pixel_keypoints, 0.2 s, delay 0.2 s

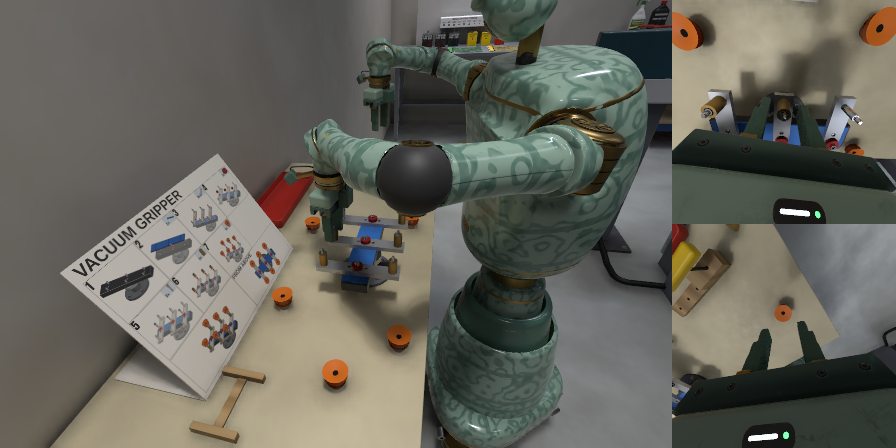R 142 -324 1161, 7 83 56, 63 -47 62, 38. L -5 15 808, 6 82 57, 41 -54 74, 38. Base. Camera 566, -7 -83 -55

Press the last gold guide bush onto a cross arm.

R534300534 L492415466502478470491499468 B500500500
